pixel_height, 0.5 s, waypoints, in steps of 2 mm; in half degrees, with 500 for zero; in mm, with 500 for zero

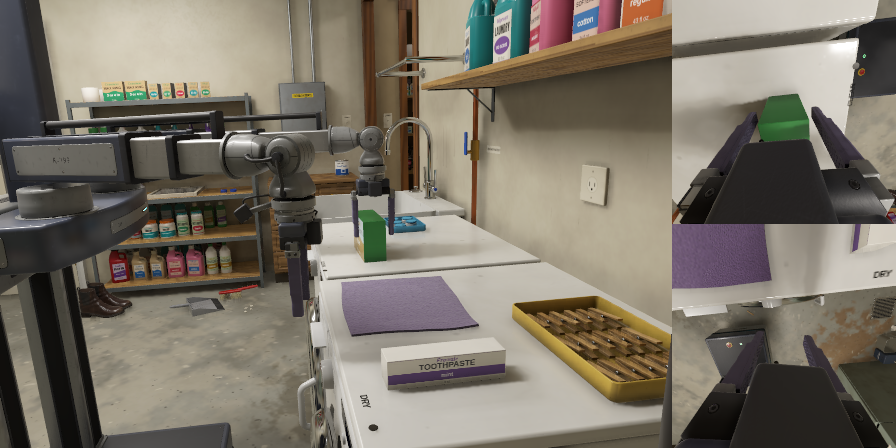R -70 285 717, 1 100 1, -8 1 -100, 58. L 86 285 1177, 0 100 0, -99 0 -11, 80. Camera 1216, -1 22 98, 100 5 0

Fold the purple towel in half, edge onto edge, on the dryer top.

R339292465503550499500 L361244465497561497477
